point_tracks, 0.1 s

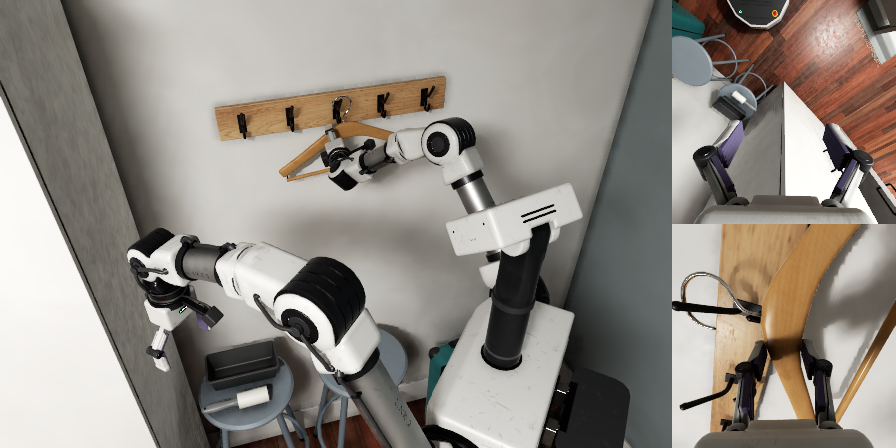R -11 -258 1504, -15 -59 79, 34 72 60, 45. L -276 227 938, 5 82 58, -51 52 -69, 96. Camera 2149, -5 -81 -58
0: (337.9, 155.1, 1.408)
1: (327.6, 126.4, 1.484)
2: (335.2, 144.5, 1.523)
10: (169.8, 298.6, 0.869)
11: (161.6, 368.6, 0.898)
12: (206.5, 325.6, 0.978)

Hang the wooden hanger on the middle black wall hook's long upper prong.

0: (337.6, 158.0, 1.424)
1: (328.0, 130.7, 1.503)
2: (334.6, 145.8, 1.536)
10: (169.7, 298.8, 0.868)
11: (161.5, 368.9, 0.898)
12: (206.4, 325.7, 0.977)
